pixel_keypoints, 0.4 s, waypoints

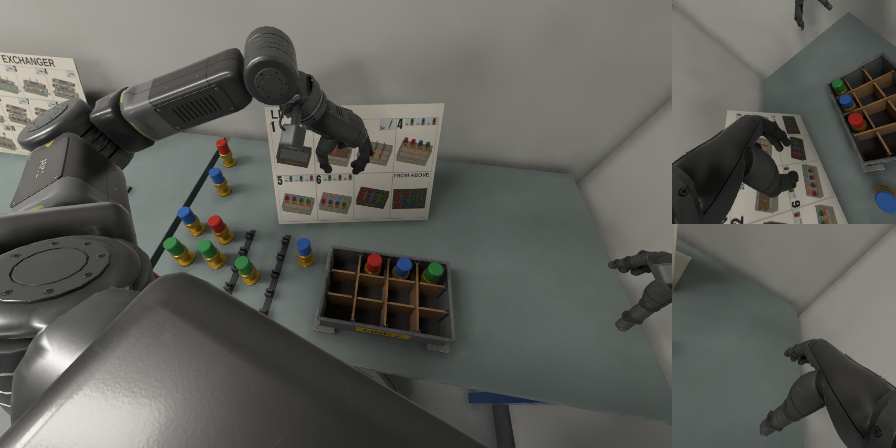R 494 119 461, 0 56 83, 46 -73 50, 96, tips 15 -12 123, 21 106 124, 4 106 125, -13 107 122, -28 104 102. L 12 -113 527, -4 47 88, -99 11 -10, 38, tips 15 -20 124, 23 -73 125, 7 -73 125, -10 -41 66, -22 -39 59. Base. Head 28 56. Camera 1475, 0 -56 -83

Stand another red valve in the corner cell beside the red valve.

L485251548462338524485329555t500501500i500500500m500500500r500500500l500500500 B500500500
